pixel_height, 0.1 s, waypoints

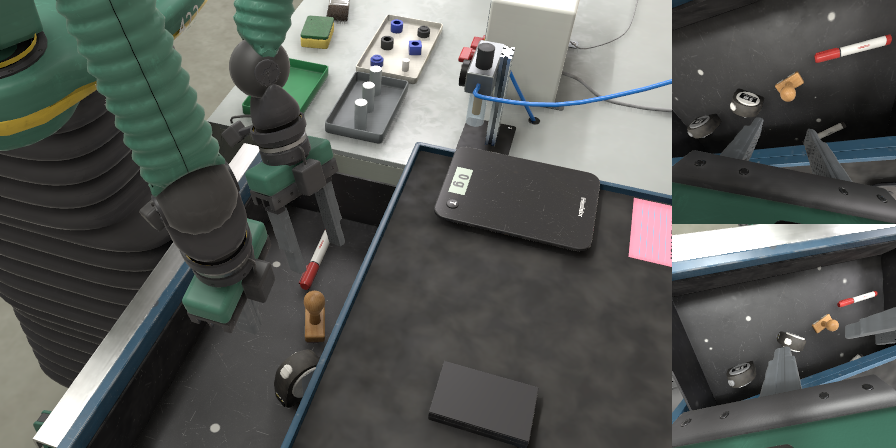R -101 683 538, 8 97 23, 32 -24 92, 0. L -26 718 689, 25 94 -25, 71 0 70, 62. Camera 891, 0 70 72, 100 0 0

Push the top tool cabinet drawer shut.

R223314206498500500500 L316229203501499501540
